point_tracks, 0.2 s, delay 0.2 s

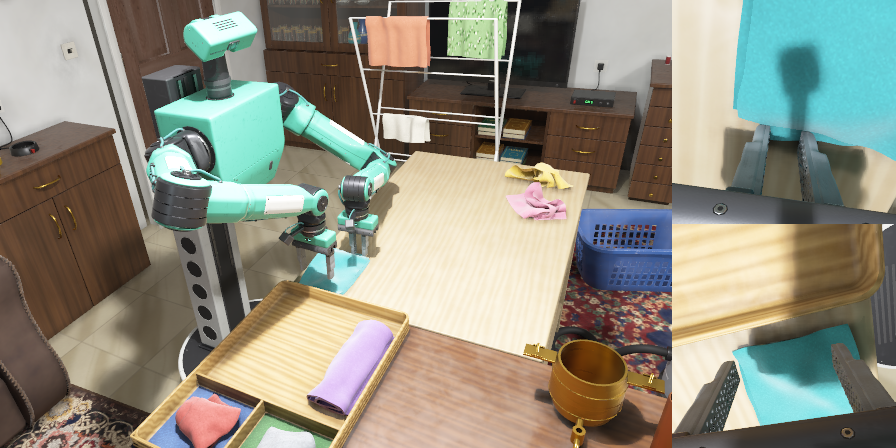R -51 120 1397, 7 86 50, -85 -22 48, 76. L 70 80 1584, 6 86 50, -90 -17 40, 24. Base. Camera 1668, -7 -86 -51
0: (311.8, 229.7, 1.336)
1: (331.2, 273.3, 1.374)
2: (301.0, 263.9, 1.420)
10: (356.6, 214.9, 1.523)
11: (351.7, 248.3, 1.592)
12: (365.1, 251.1, 1.575)
base: (0.000, 0.000, 0.000)

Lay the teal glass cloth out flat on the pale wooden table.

0: (311.9, 229.7, 1.336)
1: (331.3, 273.3, 1.374)
2: (301.0, 263.9, 1.420)
10: (359.0, 216.7, 1.516)
11: (354.1, 250.2, 1.585)
12: (367.5, 253.1, 1.567)
